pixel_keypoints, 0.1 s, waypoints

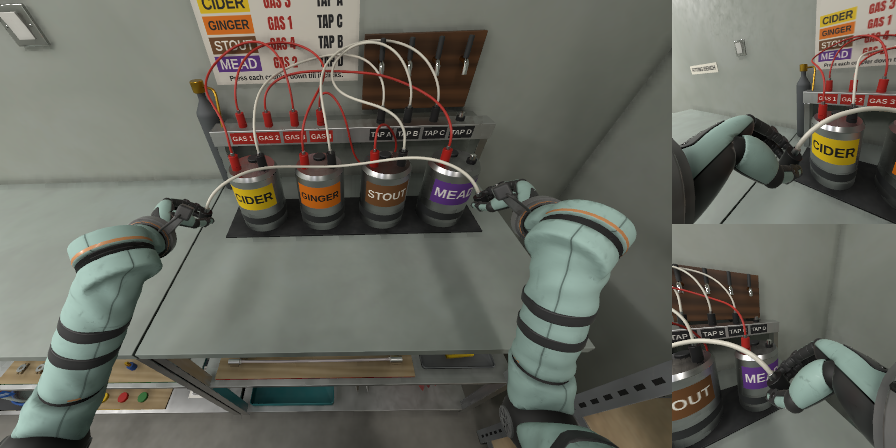R 278 -46 473, -34 2 94, 75 -60 28, 18, tips 13 24 104, 17 54 105, 4 54 105. L -264 -16 496, 38 4 92, 74 58 -33, 18, tips 13 -24 104, 18 -54 105, 3 -54 105. Base. Head 0 32. Camera 540, -3 -72 -70

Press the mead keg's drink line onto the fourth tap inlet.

R712444490635457496642448487t500509497i501494498m499496499 L296478490368483496362475486t501486496i500509497m501505498 B499501500 E500500
